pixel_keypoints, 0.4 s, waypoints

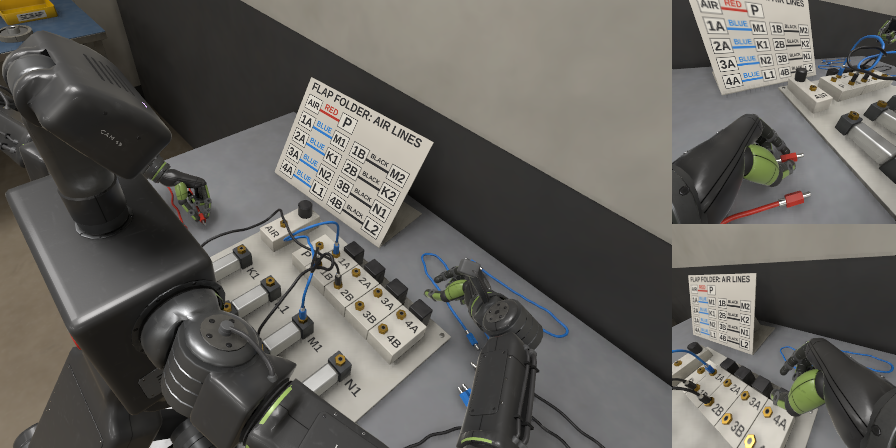R 194 121 833, -59 21 78, 59 -55 59, 14, tips 15 27 124, 15 67 125, 6 44 74, -10 40 66, -22 39 60. L -351 -23 1114, 28 95 15, -87 32 -38, 1, tips 16 -35 124, 16 -58 125, 7 -44 69, -10 -40 61, -20 -39 55. Base. Camera 826, 6 -70 -71

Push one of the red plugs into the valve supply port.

R651581500593601498602582502t500500500i500499500m500500500r500500500l500500500 L360406480369476489374475485t501485495i503516493m500500495r500499496l500500498 B500500500
